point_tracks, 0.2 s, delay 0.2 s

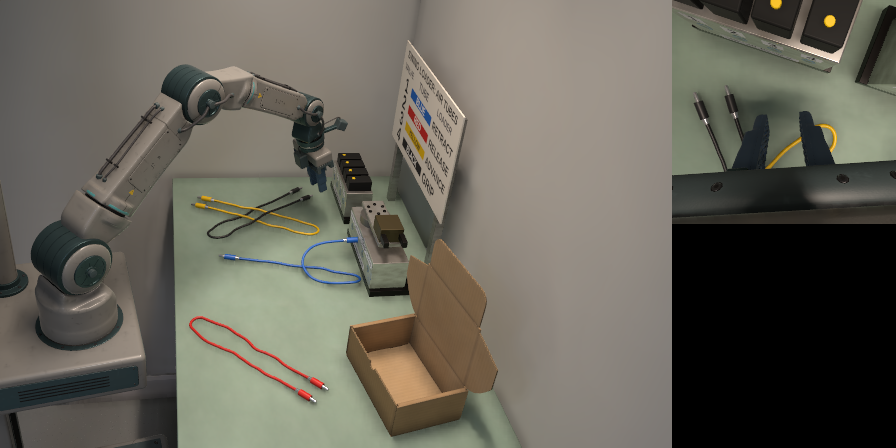R -45 -103 1843, 12 73 67, 56 51 -66, 28. Base. Camera 1913, 10 -82 -56
0: (310.5, 144.2, 1.763)
1: (312.2, 177.8, 1.859)
2: (322.5, 186.9, 1.827)
base: (0.000, 0.000, 0.000)

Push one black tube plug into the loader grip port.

0: (299.7, 144.2, 1.834)
1: (299.4, 175.9, 1.931)
2: (311.5, 183.9, 1.904)
